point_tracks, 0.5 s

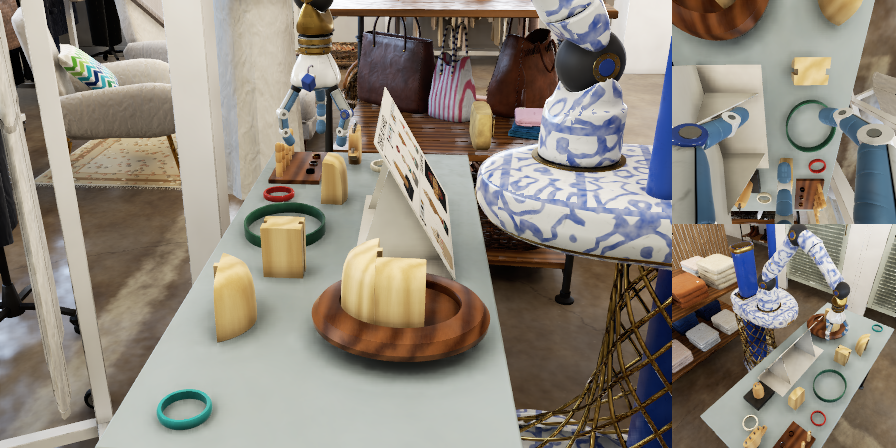R -34 -164 1316, 1 92 40, -81 -22 55, 88, tips 0 -53 147, 45 26 146, -45 26 146. Base. Camera 631, -1 -92 -40
0: (314.7, 67.8, 1.269)
1: (340.2, 138.3, 1.287)
2: (293.5, 129.1, 1.346)
3: (0.000, -0.053, 0.147)
4: (0.045, 0.026, 0.146)
5: (-0.045, 0.026, 0.146)
base: (0.000, 0.000, 0.000)

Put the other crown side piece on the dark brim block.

0: (321.7, 53.9, 1.398)
1: (339.8, 119.6, 1.407)
2: (306.6, 109.1, 1.484)
3: (0.000, -0.052, 0.146)
4: (0.044, 0.025, 0.146)
5: (-0.044, 0.025, 0.146)
